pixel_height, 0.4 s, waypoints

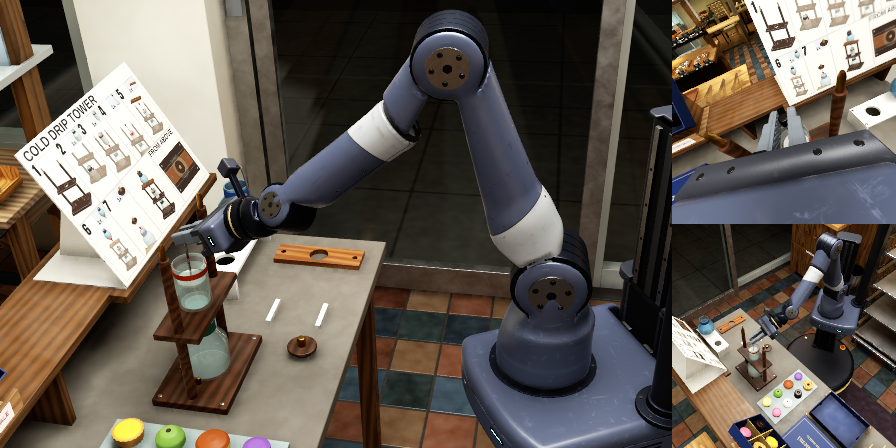R -299 732 1159, -82 41 39, 43 1 90, 13. Base. Camera 1031, -3 53 85, 100 7 0

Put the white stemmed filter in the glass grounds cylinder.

R187252262500500500488 B500500500
